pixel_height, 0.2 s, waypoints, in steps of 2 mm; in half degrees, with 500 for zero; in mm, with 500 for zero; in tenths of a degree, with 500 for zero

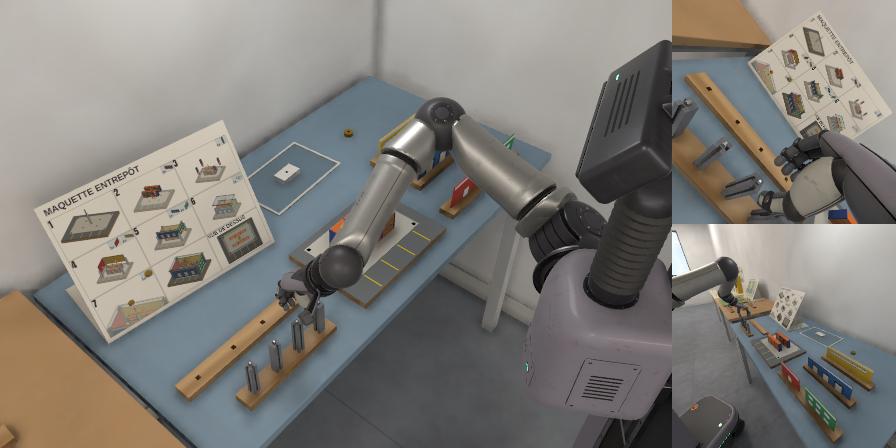R -80 941 754, 0 100 0, -76 1 65, 30, tips 12 18 105, 18 61 105, 3 61 106, -11 61 102. Base. Camera 1809, -1 69 72, 100 1 0

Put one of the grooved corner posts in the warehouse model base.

R295315429501500500501t500500500i500500500m500500500r500500500 B500500500
